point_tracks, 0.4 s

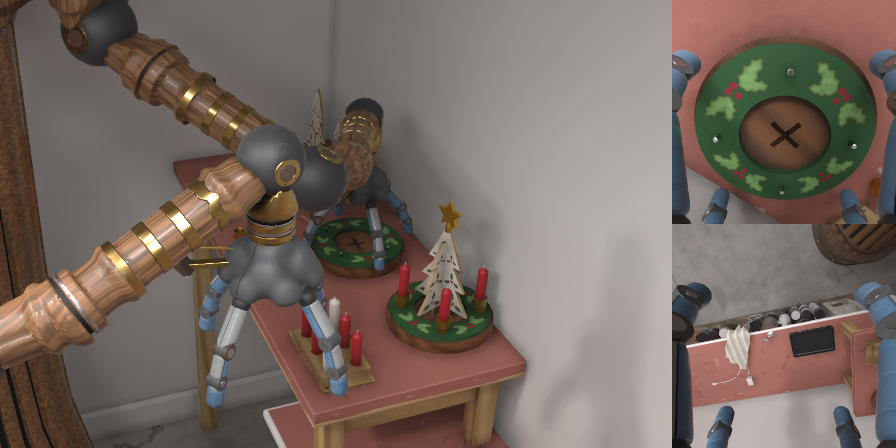R -86 167 1291, -4 86 51, 57 -40 72, 195, tips 0 -110 179, 109 0 179, 0 109 179, -109 0 179. L 48 29 2129, -3 87 50, -93 15 -33, 195, tips 0 120 173, 119 1 174, 0 -118 174, -119 1 173. Base. Camera 1147, 3 -86 -51
0: (269.8, 273.8, 1.230)
1: (215.9, 392.4, 1.214)
2: (317.3, 311.5, 1.368)
3: (0.000, -0.110, 0.179)
4: (0.109, 0.000, 0.179)
5: (0.000, 0.109, 0.179)
6: (-0.109, 0.000, 0.179)
10: (359.7, 187.4, 2.069)
11: (310.6, 244.0, 2.093)
12: (402.2, 228.5, 2.164)
13: (0.000, 0.120, 0.173)
14: (0.119, 0.001, 0.174)
15: (0.000, -0.118, 0.174)
16: (-0.119, 0.001, 0.173)
base: (0.000, 0.000, 0.000)

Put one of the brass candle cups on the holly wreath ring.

0: (269.6, 273.9, 1.230)
1: (215.8, 392.6, 1.214)
2: (317.3, 311.6, 1.368)
10: (359.4, 186.3, 2.067)
11: (310.3, 243.0, 2.091)
12: (401.9, 227.5, 2.162)
14: (0.120, 0.000, 0.173)
15: (0.000, -0.120, 0.173)
16: (-0.120, 0.000, 0.172)
base: (0.000, 0.000, -0.001)
